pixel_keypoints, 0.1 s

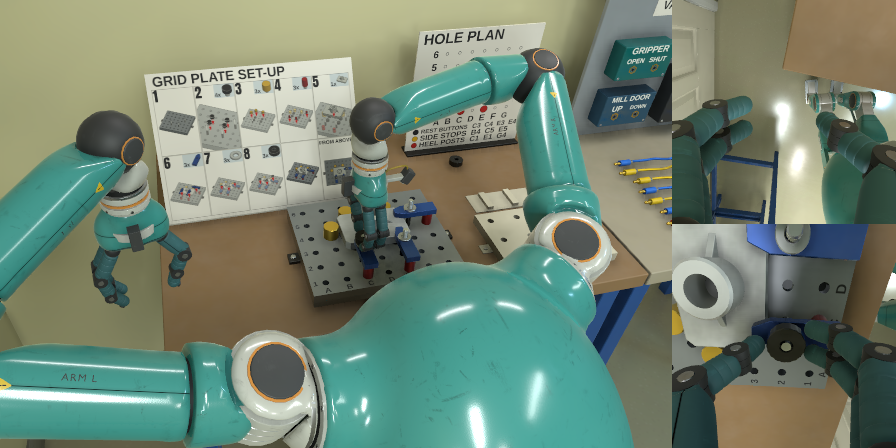R 51 18 1050, -3 76 65, 36 62 -70, 33, tips 0 -25 145, 12 25 147, -12 25 147. L -264 85 810, -4 76 65, 92 -24 33, 54, tips 0 36 145, 12 -34 146, -12 -35 146. Base. Camera 787, 3 -76 -65

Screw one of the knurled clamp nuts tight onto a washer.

R531434501514503496540524504t500499500i500500500m500500500 L295492500339578501283601499t500501500i500500500m500499500 B500500500
